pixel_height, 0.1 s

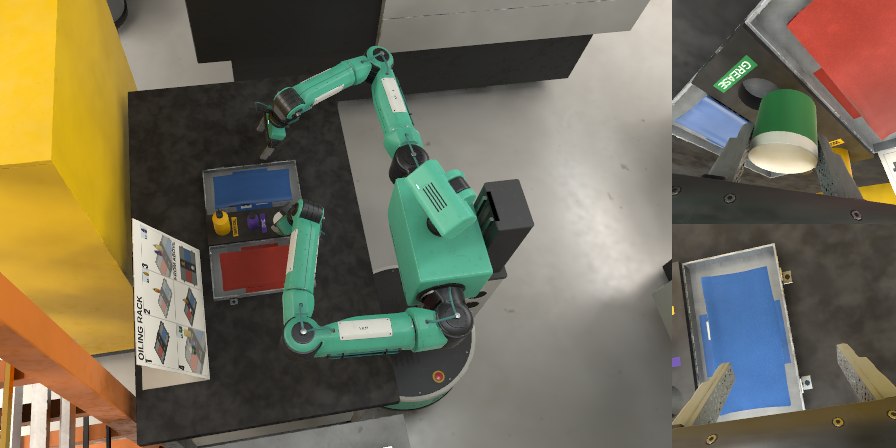R -142 1679 1159, -42 91 -6, -15 0 99, 100. L -68 1728 898, -37 87 33, -66 0 -75, 57. Base. Camera 1842, 5 89 46, 100 -6 0

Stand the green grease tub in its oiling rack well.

R262141163 L282216106500500500495 B500500500
